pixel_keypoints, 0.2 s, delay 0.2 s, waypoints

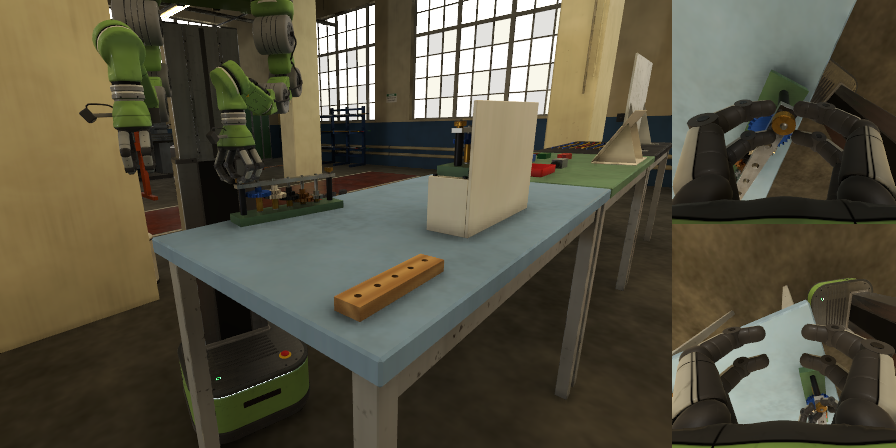R -418 -109 794, 3 96 28, -40 -24 88, 35, tips 18 -26 130, 18 25 131, -18 25 131, -18 -25 131. L -251 -106 966, 3 96 27, -87 -10 47, 17, tips 18 17 131, 18 -16 131, -18 -16 130, -18 16 131. Base. Camera 1118, -3 -96 -27

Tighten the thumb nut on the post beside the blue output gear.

R297337501306425505308421497t500500500i500500500m500500500r500500500 L399369500398438502411440500t500501499i500500500m500499500r500501500 B500500500
